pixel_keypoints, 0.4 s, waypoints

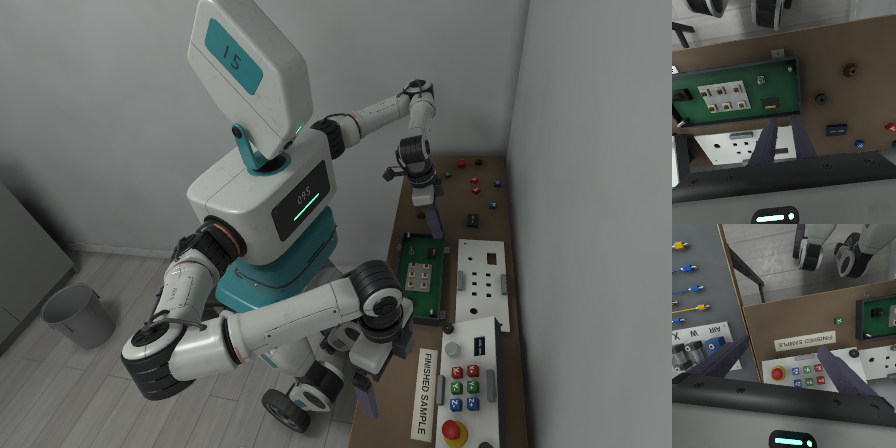R 96 276 723, 16 73 67, 53 -63 57, 128. L 278 16 1094, 36 74 56, 24 -66 71, 25. Base. Camera 868, -16 -73 -67

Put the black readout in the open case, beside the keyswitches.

R547673500533781500569677500 L637426569635462584634489564 B500500500
